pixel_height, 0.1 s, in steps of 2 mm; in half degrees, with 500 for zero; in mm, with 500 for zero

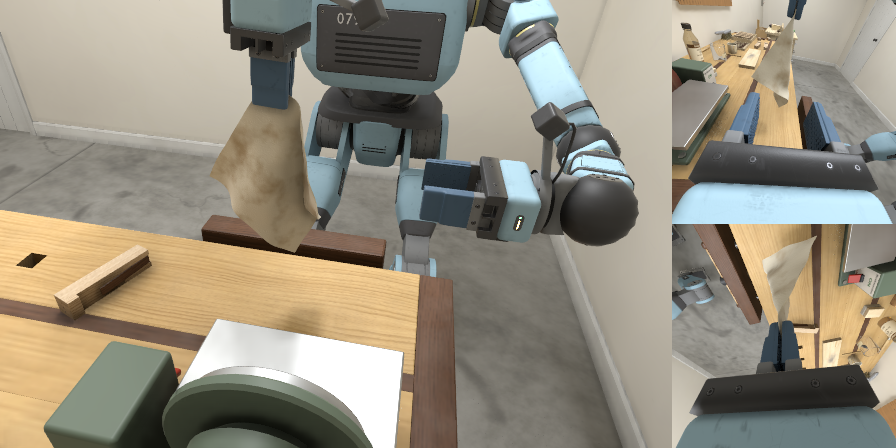R -63 159 477, -6 100 -4, -22 -5 -97, 2. L 119 248 437, -98 0 19, 19 0 98, 56. Camera 1322, 2 57 82, 100 -4 0

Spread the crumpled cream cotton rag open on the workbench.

R273086586507498517498 L427195532502500511500
